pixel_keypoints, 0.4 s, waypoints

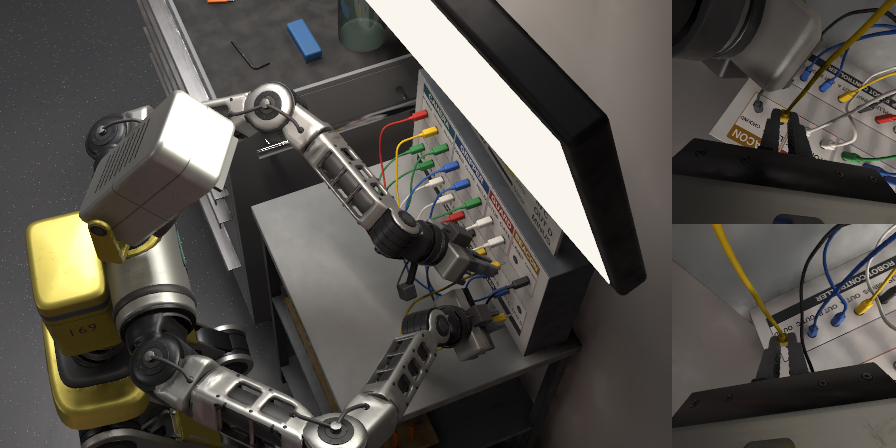R 273 166 1693, 64 0 77, -37 -88 31, 12. L 251 70 1636, 77 27 57, -36 -55 75, 12. Base. Camera 1603, -1 -56 -83

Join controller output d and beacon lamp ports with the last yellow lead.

R619647501659647502655631500 L599532501647555499653565504 B500500500
